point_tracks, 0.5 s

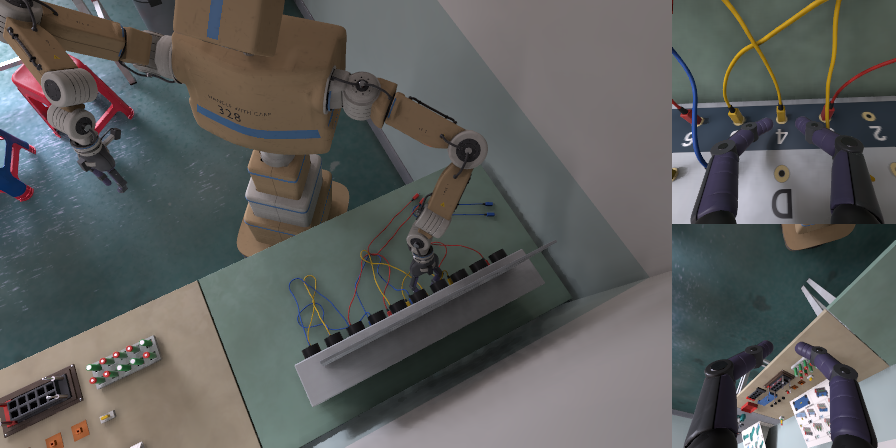R -584 -103 1074, -9 51 86, 88 44 -17, 25, tips 0 -21 146, 0 21 147. L 284 202 1281, 21 73 65, 90 -41 16, 25, tips 0 21 146, 0 -20 147. Base. Camera 2144, 1 -35 -94
0: (93.4, 154.0, 0.971)
1: (105.7, 180.2, 1.077)
2: (119.1, 187.5, 1.070)
3: (0.000, -0.021, 0.146)
4: (0.000, 0.021, 0.147)
10: (423.1, 261.8, 1.203)
11: (432.0, 284.3, 1.285)
12: (419.6, 290.5, 1.278)
13: (0.000, 0.021, 0.146)
14: (0.000, -0.020, 0.147)
base: (0.000, 0.000, 0.000)

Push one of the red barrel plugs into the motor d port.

0: (93.3, 153.8, 0.971)
1: (105.7, 180.1, 1.078)
2: (119.0, 187.3, 1.070)
3: (0.000, -0.020, 0.146)
10: (418.1, 233.8, 1.145)
11: (427.7, 259.2, 1.227)
12: (414.9, 265.5, 1.220)
13: (0.000, 0.020, 0.146)
